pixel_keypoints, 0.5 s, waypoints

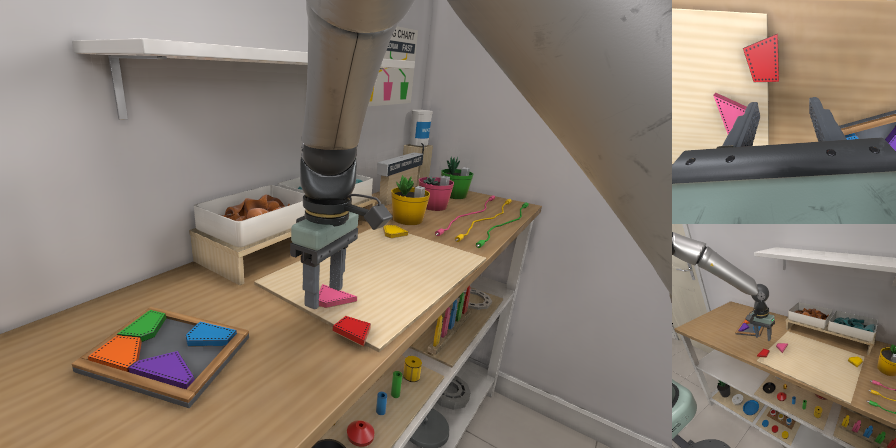R -18 103 615, -4 93 36, -54 28 -79, 57. Base. Camera 401, 3 -93 -36

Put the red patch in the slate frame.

R521513521530603517502633524 B500500500
